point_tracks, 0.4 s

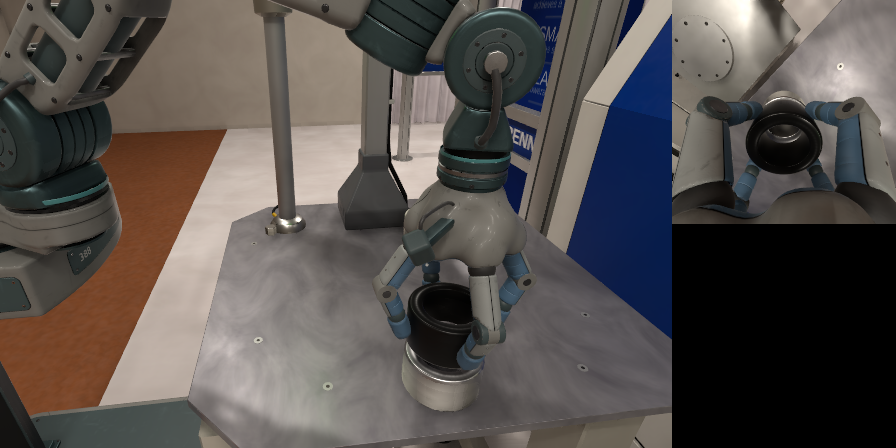R 121 103 430, 1 89 45, -13 -45 88, 82, tips 0 -50 157, 50 0 157, 0 50 157, -50 0 157. Camera 380, -1 -89 -45
0: (463.0, 218.5, 0.376)
1: (467.7, 353.1, 0.385)
2: (431.5, 290.2, 0.475)
3: (0.000, -0.050, 0.157)
4: (0.050, 0.000, 0.157)
5: (0.000, 0.050, 0.157)
6: (-0.050, 0.000, 0.157)

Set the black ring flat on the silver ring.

0: (461.5, 229.9, 0.382)
1: (463.0, 356.3, 0.398)
2: (432.8, 302.1, 0.475)
3: (0.000, -0.019, 0.146)
4: (0.001, 0.001, 0.135)
5: (0.000, 0.000, 0.135)
6: (-0.001, 0.001, 0.135)
